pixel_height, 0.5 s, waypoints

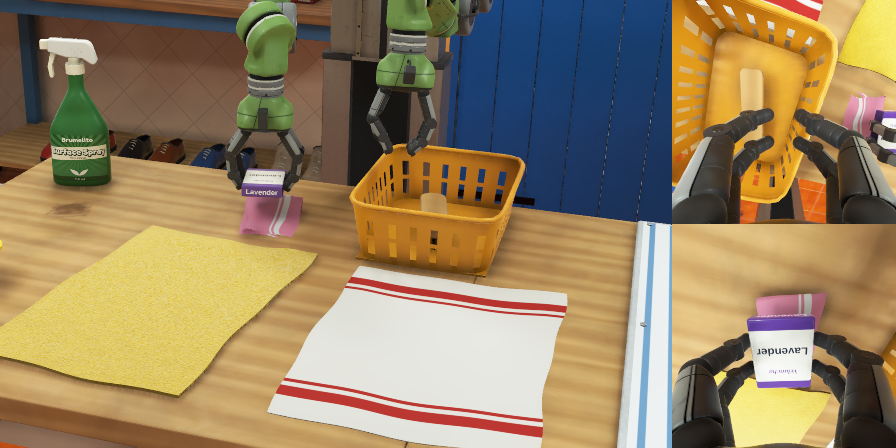R -104 609 1684, 0 100 0, 100 0 -4, 63, tips 18 -41 146, 18 37 146, -18 38 146, -18 -41 146. L 118 528 1639, -4 99 -13, -100 -3 3, 22, tips 18 19 147, 18 -19 146, -18 -19 147, -18 19 146. Camera 685, 1 38 93, 100 -3 0

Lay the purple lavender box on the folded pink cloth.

R269204028500501499486t500515497i500475494m500477495r500527494 L399144157t500500500i500500500m500500500r500501500
